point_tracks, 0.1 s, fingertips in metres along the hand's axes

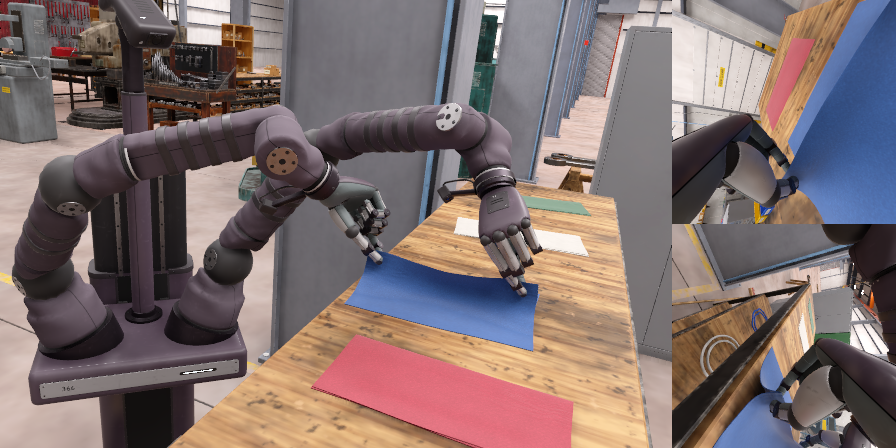R 71 51 890, 55 84 1, 40 -27 88, 0, tips 14 31 141, 15 46 142, 7 38 65, -9 37 57, -23 35 52. L 282 95 804, 42 90 7, 41 -26 88, 0, tips 15 -31 141, 15 -46 142, 7 -38 66, -9 -37 57, -23 -35 52. Camera 1575, 7 -95 -32
0: (337.9, 194.0, 0.889)
1: (374.6, 255.0, 0.881)
2: (378.5, 251.3, 0.899)
3 thumb: (0.014, 0.031, 0.141)
4 index: (0.015, 0.046, 0.142)
5 middle: (0.007, 0.038, 0.065)
6 ring: (-0.009, 0.037, 0.057)
7 little: (-0.023, 0.035, 0.052)
10: (487.7, 214.4, 0.795)
11: (519.6, 282.9, 0.812)
12: (518.3, 287.6, 0.795)
13 thumb: (0.015, -0.031, 0.141)
14 index: (0.015, -0.046, 0.142)
15 middle: (0.007, -0.038, 0.066)
16 ring: (-0.009, -0.037, 0.057)
17 little: (-0.023, -0.035, 0.052)

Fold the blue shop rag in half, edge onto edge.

0: (336.0, 170.8, 0.889)
1: (372.3, 231.8, 0.881)
2: (376.4, 228.6, 0.898)
3 thumb: (0.016, 0.047, 0.137)
4 index: (0.017, 0.033, 0.137)
6 ring: (-0.009, 0.036, 0.058)
10: (485.1, 189.0, 0.792)
11: (517.2, 258.4, 0.809)
12: (515.7, 262.6, 0.792)
13 thumb: (0.016, -0.045, 0.137)
14 index: (0.017, -0.033, 0.136)
15 middle: (0.007, -0.037, 0.066)
